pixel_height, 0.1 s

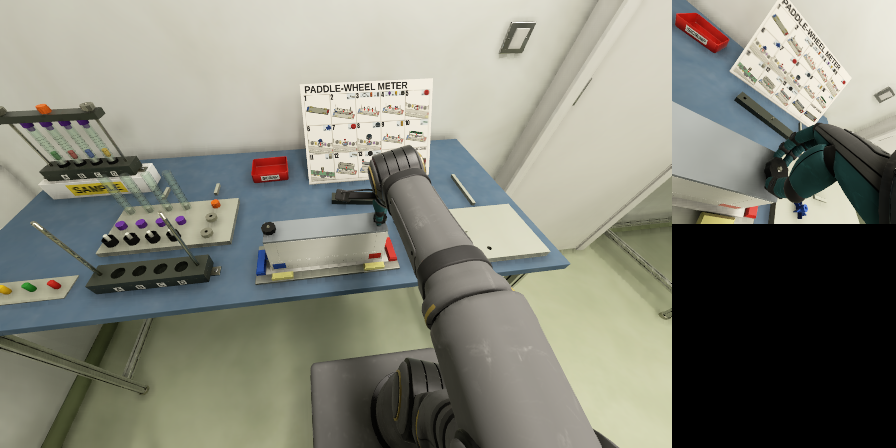R 97 390 387, 0 100 0, 26 0 97, 22, tips 12 22 104, 21 57 105, 5 58 105. Base. Head -7 47. Camera 528, 0 73 68, 100 0 0

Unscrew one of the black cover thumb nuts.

R379215139500431500486t503517495i499491498m500490497 B500500500
